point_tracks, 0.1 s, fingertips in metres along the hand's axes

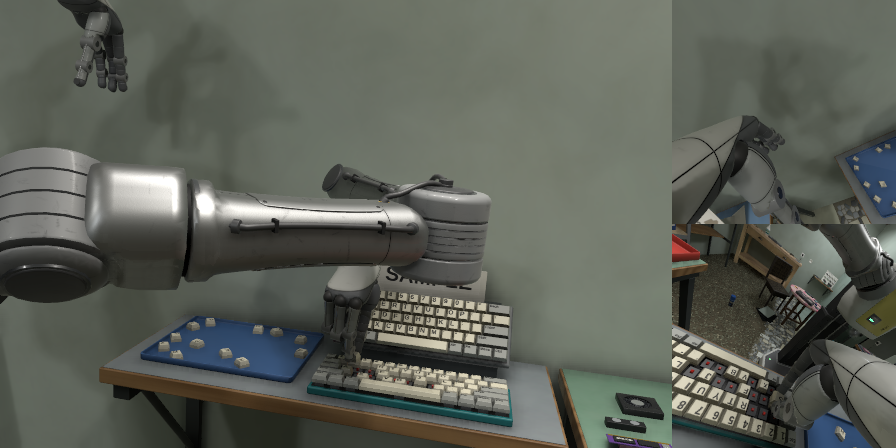R 26 192 942, -8 98 17, -43 12 -89, 4, tips 16 35 134, 17 63 136, 7 47 76, -11 44 67. L -372 -228 978, -7 98 17, -5 17 -98, 104, tips 9 10 133, 25 -112 135, 6 -113 135, -11 -113 131. Base. Camera 407, 6 -98 -17
0: (358.1, 272.4, 0.922)
1: (354.8, 345.8, 0.953)
2: (348.6, 350.5, 0.932)
3 thumb: (0.016, 0.035, 0.134)
4 index: (0.017, 0.063, 0.136)
5 middle: (0.007, 0.047, 0.076)
6 ring: (-0.011, 0.044, 0.067)
10: (101.6, 1.2, 0.958)
11: (83.8, 77.2, 0.917)
12: (117.1, 82.2, 1.039)
13 thumb: (0.009, 0.010, 0.133)
14 index: (0.025, -0.112, 0.135)
15 middle: (0.006, -0.113, 0.135)
16 ring: (-0.011, -0.113, 0.131)
base: (0.000, 0.000, 0.000)

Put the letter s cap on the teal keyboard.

0: (362.1, 277.6, 0.918)
1: (358.3, 351.3, 0.948)
2: (354.6, 355.9, 0.929)
3 thumb: (0.016, 0.038, 0.133)
4 index: (0.017, 0.061, 0.135)
6 ring: (-0.011, 0.044, 0.068)
10: (101.5, 1.6, 0.958)
11: (83.6, 77.6, 0.917)
12: (117.0, 82.6, 1.039)
